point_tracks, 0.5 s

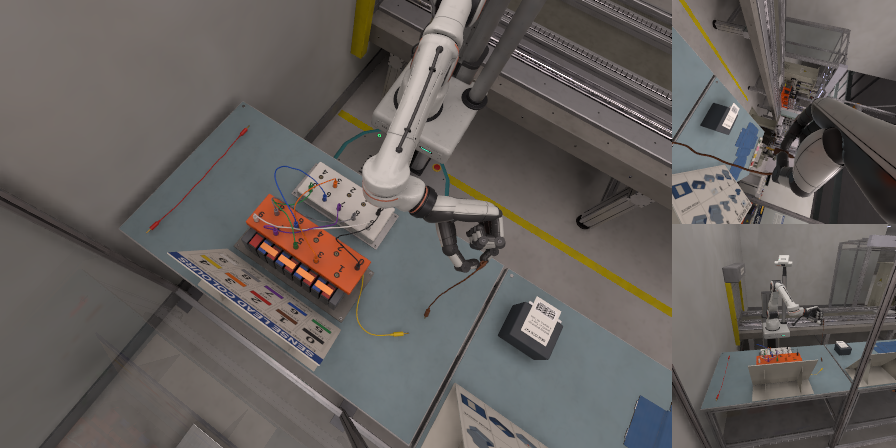R 313 89 790, 42 90 15, 88 -44 18, 0, tips 25 51 156, 26 78 157, 9 63 90, -15 61 80, -31 60 73. Base. Camera 1113, 5 -35 -94
0: (462.1, 213.9, 0.772)
1: (478.8, 267.1, 0.789)
2: (486.5, 262.8, 0.792)
3: (0.025, 0.051, 0.156)
4: (0.026, 0.078, 0.157)
5: (0.009, 0.063, 0.090)
6: (-0.015, 0.061, 0.080)
7: (-0.031, 0.060, 0.073)
base: (0.000, 0.000, 0.000)

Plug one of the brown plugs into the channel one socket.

0: (445.1, 215.8, 0.836)
1: (460.8, 265.1, 0.853)
2: (468.0, 261.1, 0.856)
3: (0.025, 0.055, 0.154)
4: (0.027, 0.073, 0.155)
5: (0.009, 0.063, 0.093)
6: (-0.015, 0.060, 0.083)
7: (-0.030, 0.058, 0.075)
